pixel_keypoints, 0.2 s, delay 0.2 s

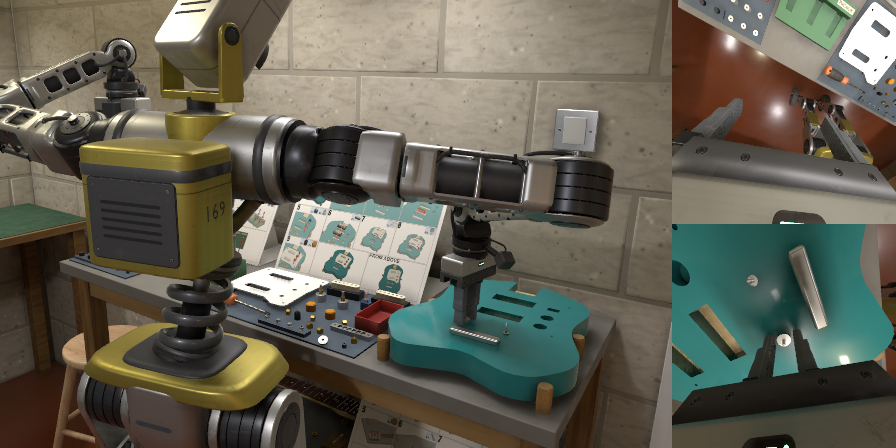R 241 169 1070, -1 97 26, -73 17 -66, 26. L -450 -149 1236, -1 97 26, 93 10 -34, 110. Base. Camera 503, 1 -97 -26

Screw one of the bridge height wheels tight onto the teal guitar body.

R632542500631628504623640496 B500500500
